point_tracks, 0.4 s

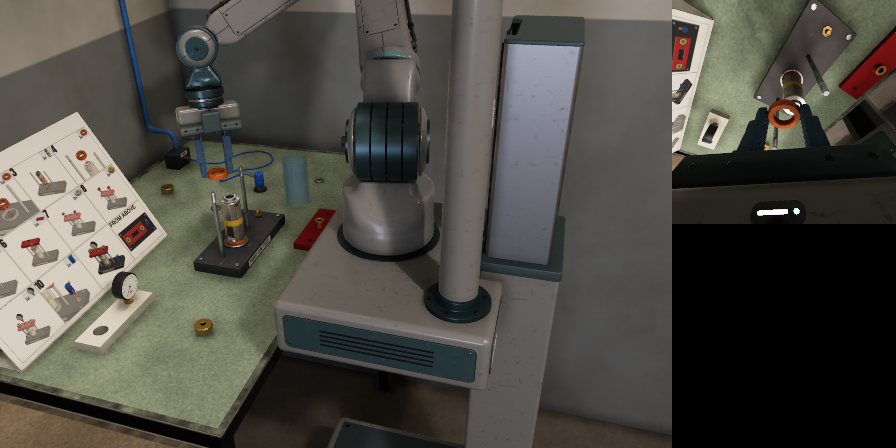R -226 -105 1181, 8 93 35, 95 -18 26, 37. Base. Camera 671, -5 -86 -50
0: (205.7, 104.3, 1.139)
1: (200.6, 170.1, 1.174)
2: (230.5, 165.3, 1.189)
base: (0.000, 0.000, 0.000)

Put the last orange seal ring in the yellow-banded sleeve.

0: (216.5, 115.2, 1.137)
1: (212.7, 180.6, 1.171)
2: (239.5, 176.1, 1.185)
